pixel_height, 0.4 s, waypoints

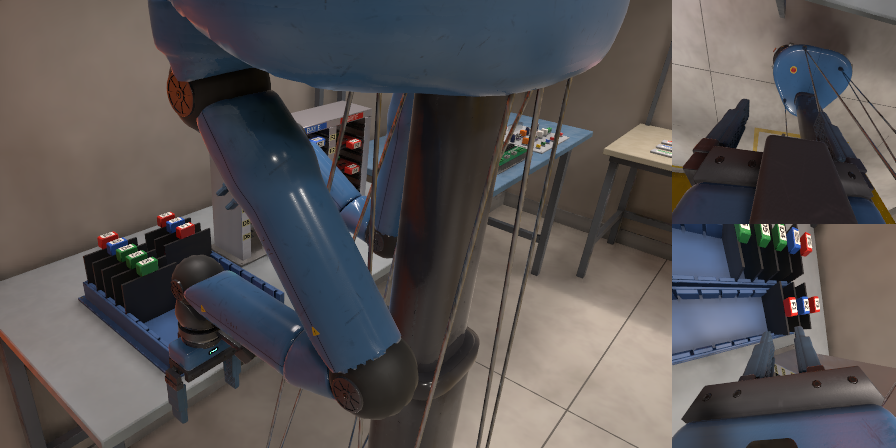R -231 551 1189, -67 74 10, -60 -61 52, 31. L -178 667 668, 0 100 0, 65 0 76, 94. Base. Camera 792, 2 45 89, 100 -5 0

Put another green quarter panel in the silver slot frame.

R176232198471502464500 L206394124 B500500500
